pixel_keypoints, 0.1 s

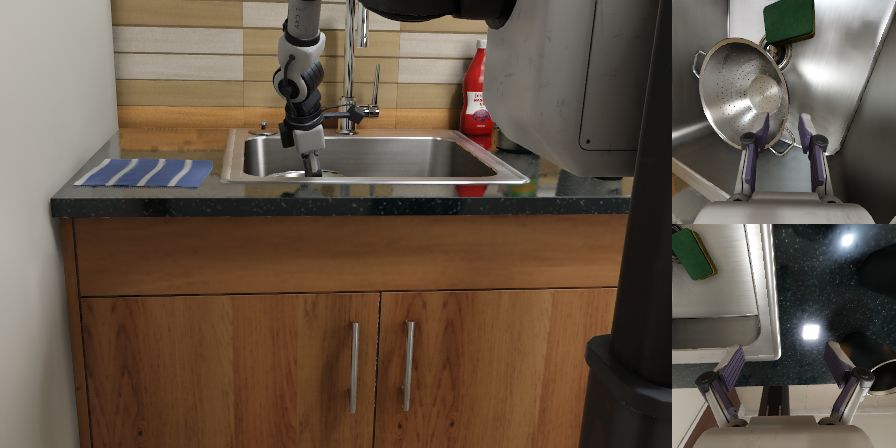R 343 -183 1325, -2 96 29, 99 -1 11, 96. L -42 -86 1372, 9 73 68, 21 65 -73, 38. Camera 469, 3 -95 -30

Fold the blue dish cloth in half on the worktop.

R693247500656348500717349500 L465338492476431493466404492
